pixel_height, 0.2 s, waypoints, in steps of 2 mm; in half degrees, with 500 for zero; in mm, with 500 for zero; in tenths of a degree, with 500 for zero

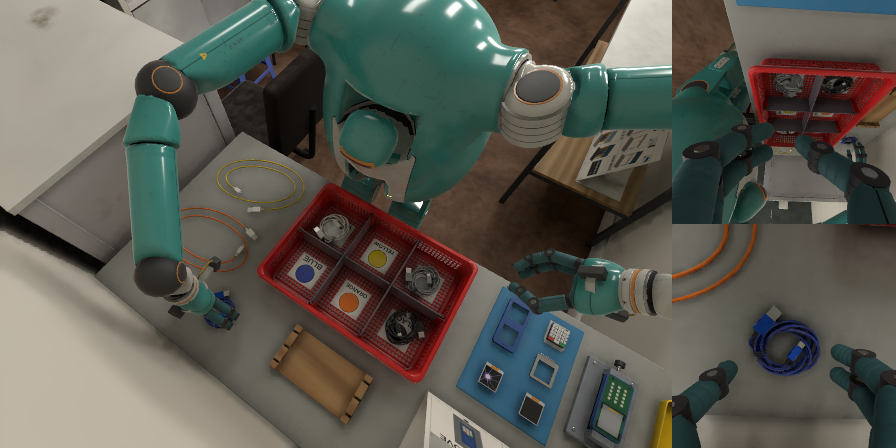R -282 752 172, 1 100 0, 88 0 -48, 86, tips 0 -52 146, 12 51 147, -12 51 146. L 315 579 182, -54 77 35, -56 -1 -83, 19, tips 0 19 145, 12 -18 146, -12 -18 146. Base. Camera 1620, -1 89 45, 100 1 0

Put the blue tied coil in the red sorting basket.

R215312424500500500501t500500500i500501500m500500500 L520278520500502500499t500500500i500500500m500500500 B499500500
